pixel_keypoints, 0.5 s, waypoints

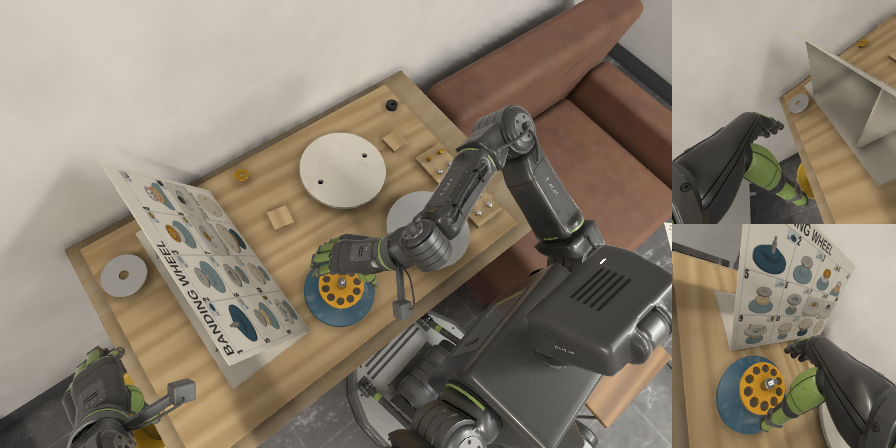R 18 106 797, -8 41 91, -98 -20 0, 96, tips 15 -13 123, 21 106 124, 4 106 125, -13 107 121, -28 104 102. L -310 247 615, -7 40 92, 64 72 -26, 96, tips 15 12 123, 21 -106 124, 4 -106 125, -13 -107 122, -28 -104 102. Base. Camera 904, 8 -40 -91

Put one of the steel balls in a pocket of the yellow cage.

R515547501535585501482569500t500499500i499500500m500500500r501499500l500500500 L263733500319785500281691500 B486543452
